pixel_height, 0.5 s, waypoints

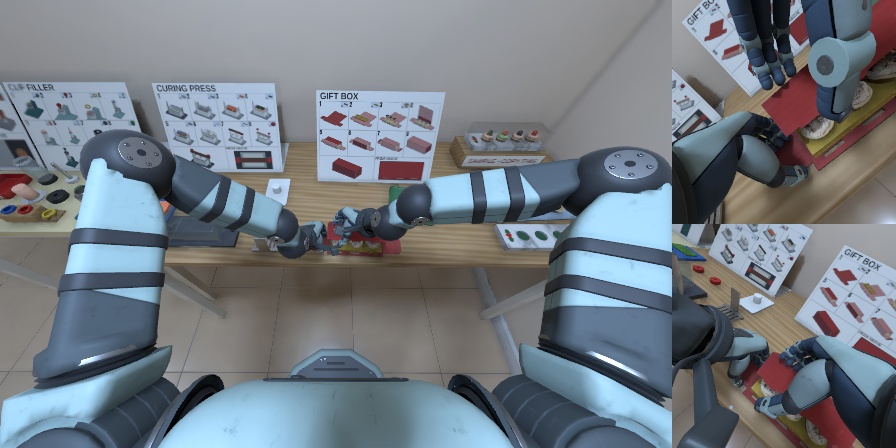R 7 506 334, -42 91 -8, -12 3 99, 60, tips 13 3 104, 18 75 105, 4 76 105, -11 77 102. L -42 591 355, 21 98 3, -4 4 -100, 40, tips 12 -13 104, 18 -65 105, 3 -66 105, -11 -66 102. Base. Head 0 54. Camera 607, 0 81 58, 100 0 0

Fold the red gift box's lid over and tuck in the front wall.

R338243086499494500500t500500500i500500500m500500500r500497501 L322243007497500500506t500500500i500500500m499488503r500500500
